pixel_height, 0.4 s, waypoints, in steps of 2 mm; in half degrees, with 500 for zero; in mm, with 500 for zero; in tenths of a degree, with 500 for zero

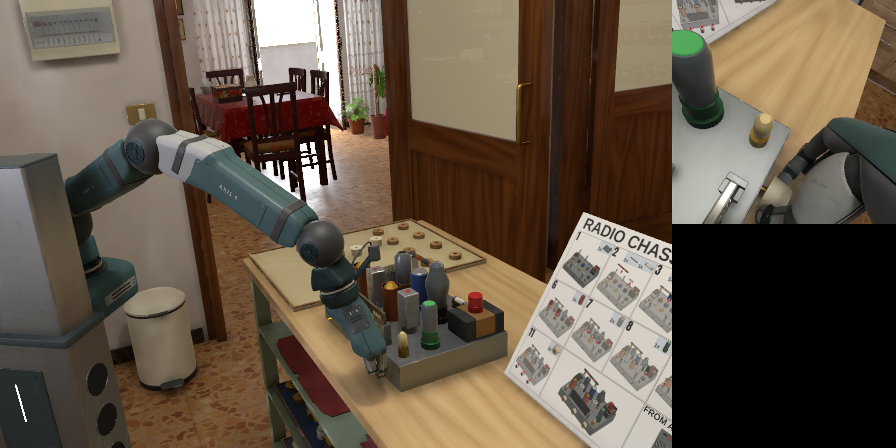R 18 569 932, 9 89 46, 34 40 -85, 12, tips 17 29 124, 15 66 125, 7 45 63. Base. Camera 1422, -3 32 95, 100 8 0

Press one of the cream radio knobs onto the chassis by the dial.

R372362426500500500488t500515496i503484495m500500500 B500500500
